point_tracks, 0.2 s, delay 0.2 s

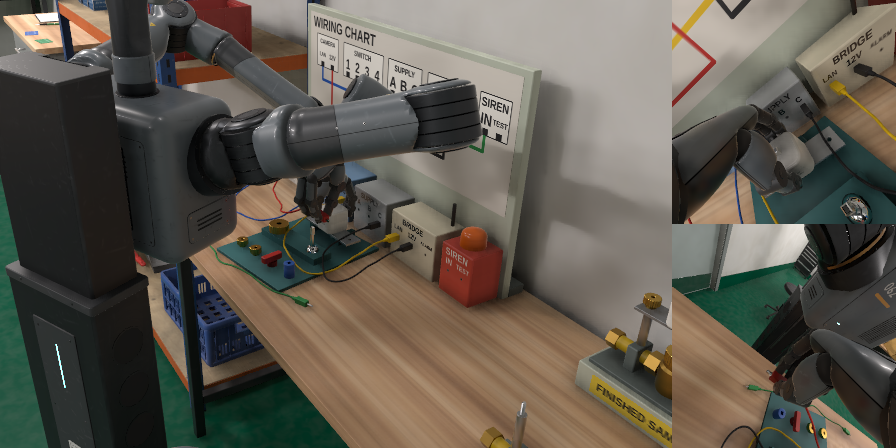R -26 -24 1276, -2 89 45, -83 24 -50, 7, tips 17 35 123, 25 59 124, 6 58 124, -14 43 56. L -7 -25 1546, -2 89 45, -82 25 -51, 58, tips 17 -10 124, 27 -84 125, 6 -84 125, -13 -42 57. Base. Camera 747, 2 -89 -45
0: (321.4, 148.9, 1.222)
1: (327.0, 208.3, 1.282)
2: (314.7, 211.6, 1.269)
3: (0.017, 0.035, 0.123)
4: (0.025, 0.059, 0.124)
5: (0.006, 0.058, 0.124)
6: (-0.014, 0.043, 0.056)
10: (332.8, 162.2, 1.491)
11: (317.5, 216.2, 1.526)
12: (346.1, 208.0, 1.566)
13: (0.017, -0.010, 0.124)
14: (0.027, -0.084, 0.125)
15: (0.006, -0.084, 0.125)
16: (-0.013, -0.042, 0.057)
base: (0.000, 0.000, 0.000)

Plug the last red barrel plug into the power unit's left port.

0: (321.5, 148.9, 1.222)
1: (325.5, 208.7, 1.281)
2: (316.4, 211.2, 1.271)
3: (0.020, 0.058, 0.114)
4: (0.024, 0.047, 0.120)
5: (0.006, 0.048, 0.119)
6: (-0.013, 0.043, 0.056)
10: (332.8, 162.4, 1.492)
11: (315.7, 216.9, 1.524)
12: (347.7, 207.7, 1.568)
13: (0.017, -0.005, 0.124)
14: (0.027, -0.088, 0.125)
15: (0.006, -0.088, 0.125)
16: (-0.013, -0.040, 0.066)
